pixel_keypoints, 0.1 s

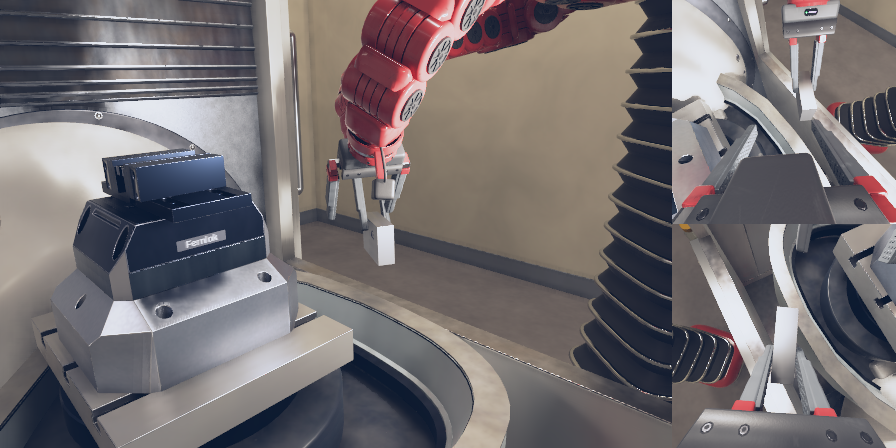R 71 -2 858, 13 98 -13, -98 11 -17, 30. L 38 -25 722, -6 54 84, 98 -12 15, 80. Camera 432, -3 -96 -29

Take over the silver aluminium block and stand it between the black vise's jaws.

R513387485525482481514484488 L535402529558469525496477533
